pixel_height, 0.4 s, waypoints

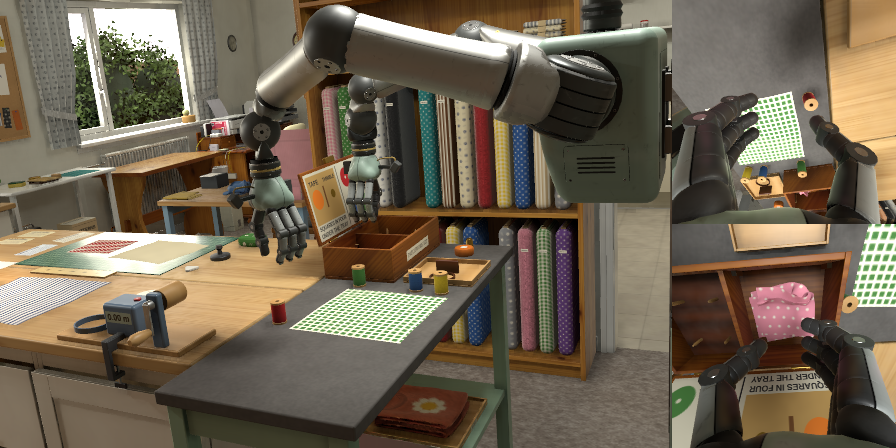R 46 378 1671, 0 100 -1, -46 -1 -89, 40, tips 0 -29 145, 23 28 147, 0 28 147, -23 28 147. L -152 350 1299, 1 100 -2, -68 2 73, 60, tips 0 40 145, 23 -38 147, 0 -38 147, -23 -37 146. Base. Camera 526, -2 23 97, 100 10 0

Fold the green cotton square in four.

R374224133500446500520t500490500i500511500m500510500r500511500 L300259151500488500501t500500500i500500500m500500500r500500500 B500500500
